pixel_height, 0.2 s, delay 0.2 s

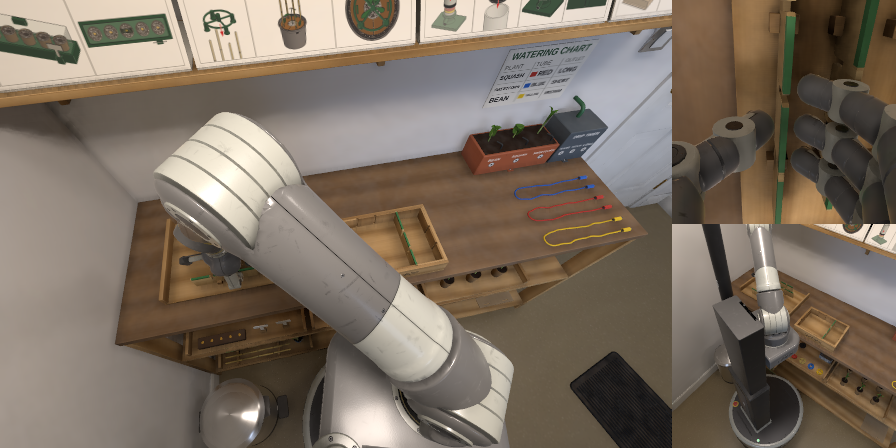R -283 814 356, -2 99 11, -21 -11 97, 14, tips 0 -20 176, 30 18 178, 0 18 178, -30 17 178. Base. Head 5 58. Camera 885, 0 85 53, 100 0 0

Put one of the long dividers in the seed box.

R238269061500500500501t500500500i500500500m500500500r500500500 B500500500 E501500
